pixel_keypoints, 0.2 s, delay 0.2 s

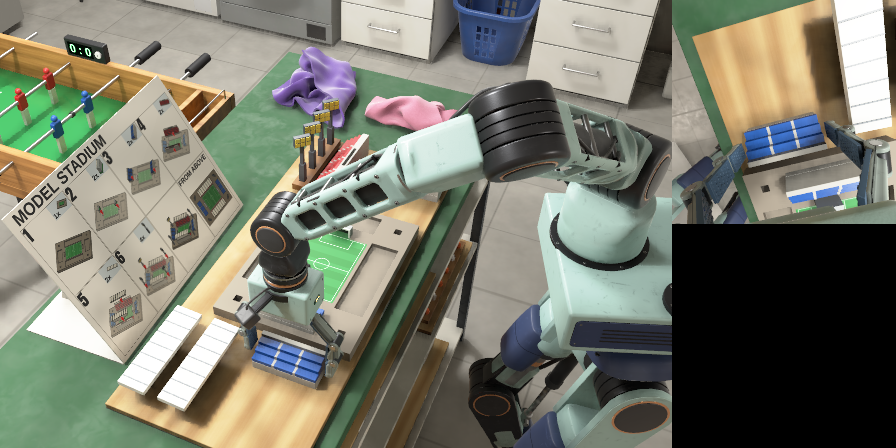R -71 206 1228, 0 74 68, -92 -27 29, 127. Base. Camera 1016, 0 -74 -67

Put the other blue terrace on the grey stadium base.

R450618500490713503420677497
